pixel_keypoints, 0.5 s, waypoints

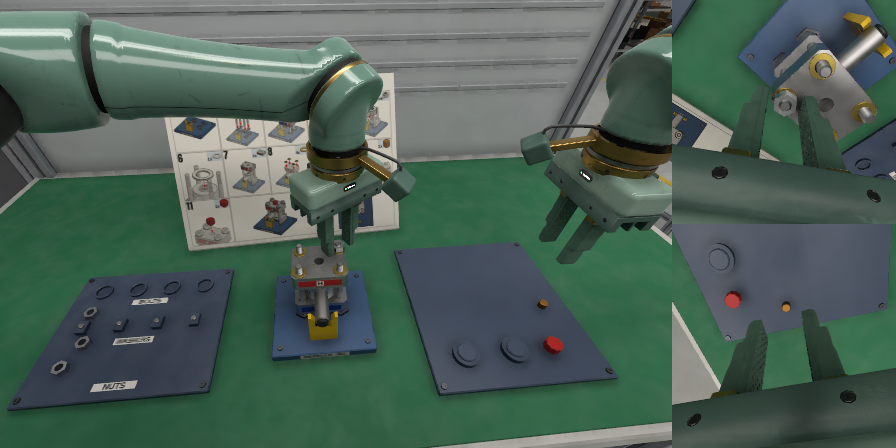R 294 26 406, 0 75 66, -8 -66 74, 30. L 3 24 445, 1 75 66, -80 40 -45, 26. Base. Camera 431, 0 -75 -67

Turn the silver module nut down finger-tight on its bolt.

R775409500733549500710509500 L499417501496541486505510514 B500500500
